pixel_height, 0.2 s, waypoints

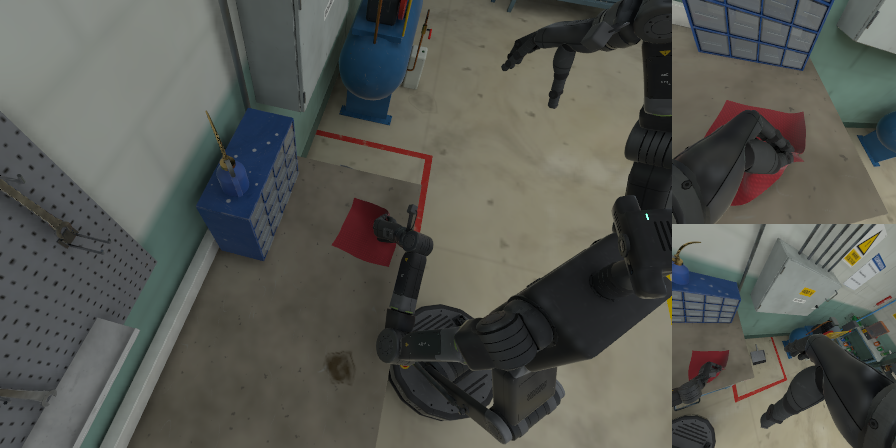R 385 451 556, 0 100 0, -51 0 86, 96, tips 15 -12 123, 21 106 124, 4 106 125, -13 107 122, -28 104 102. L 221 1097 622, 21 65 73, 98 -19 -12, 0, tips 14 -40 125, 22 -50 126, 5 -51 126, -13 -47 121, -28 -49 109. Camera 1169, 3 88 48, 100 -4 0

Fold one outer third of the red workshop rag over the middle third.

R530081719 L386217075514500496500t503476490i498512495m500505497r500500500l500500500
